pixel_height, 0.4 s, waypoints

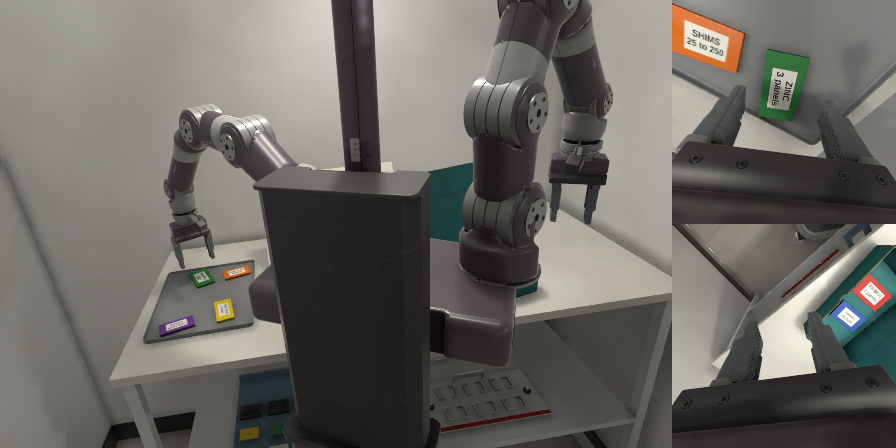R 439 379 800, -1 100 -1, -93 -1 38, 50. L -464 578 1125, 0 100 0, -84 0 -54, 78. Base. Camera 659, -4 41 91, 100 9 0

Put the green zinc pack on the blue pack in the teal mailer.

R569214280500500500500 L199269036500500500493
